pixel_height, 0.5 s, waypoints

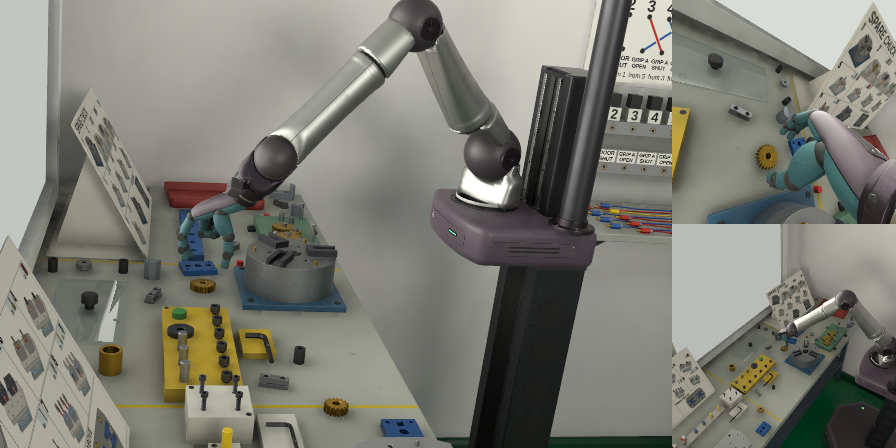R -175 566 1526, 0 100 0, -94 0 34, 61, tips 15 9 125, 23 85 125, 6 85 125, -10 40 66, -21 39 60. Base. Camera 631, 3 30 95, 99 -11 0

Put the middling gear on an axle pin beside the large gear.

R204268042500500500501t500500500i500500500m500500500r500500500l500500500
